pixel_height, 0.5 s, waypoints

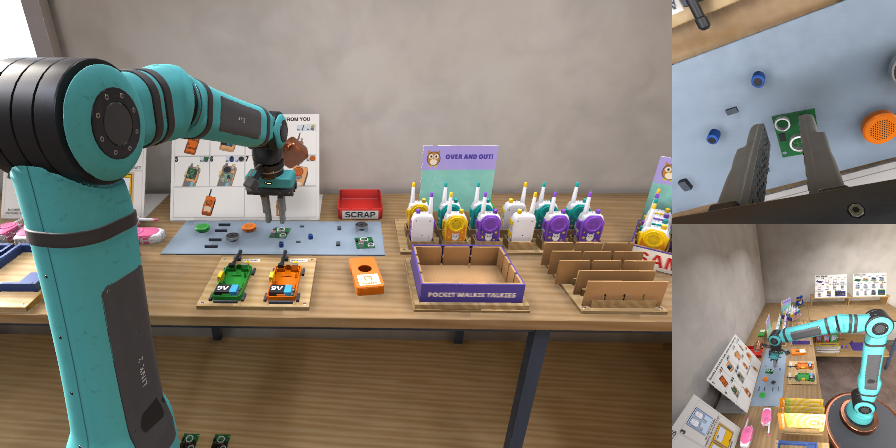R -156 456 985, 1 99 11, -99 0 14, 24. Base. Camera 523, -1 43 90, 100 2 0

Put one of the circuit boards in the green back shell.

R271218048504503499503 B500500500
